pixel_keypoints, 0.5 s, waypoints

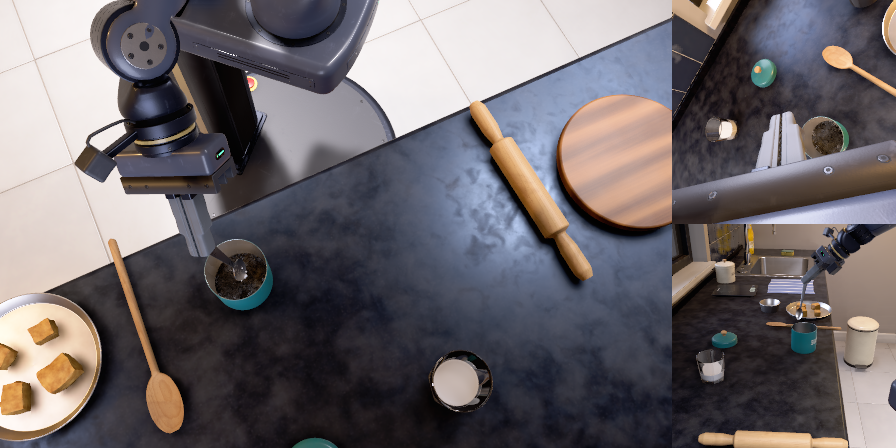R -150 21 683, 17 86 48, -94 -1 35, 1. Camera 899, 0 -30 -95

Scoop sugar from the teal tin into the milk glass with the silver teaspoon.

R314362528348510527336508525
